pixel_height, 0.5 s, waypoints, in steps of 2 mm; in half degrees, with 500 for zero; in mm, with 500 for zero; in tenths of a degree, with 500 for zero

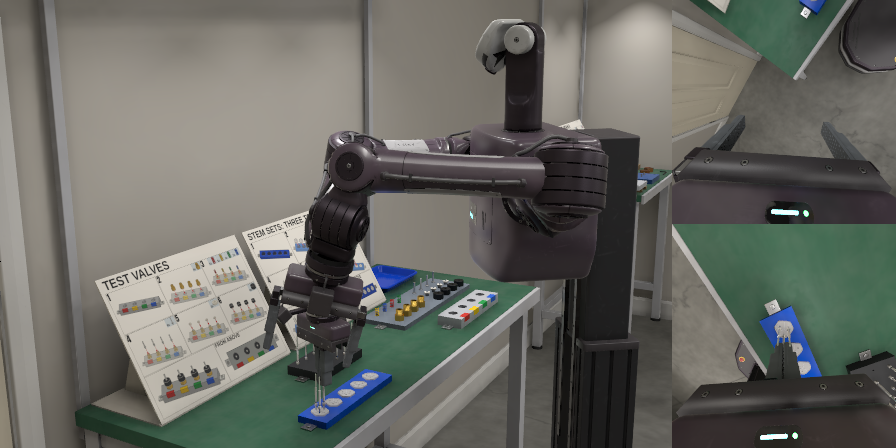R -33 639 1477, 0 100 0, -61 0 79, 1. L -50 459 1171, -24 96 12, 97 25 -2, 110. Base. Camera 1519, 0 22 97, 100 2 0

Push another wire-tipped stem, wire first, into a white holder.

R324381436500500500499 L307348530500500500500 B500500500
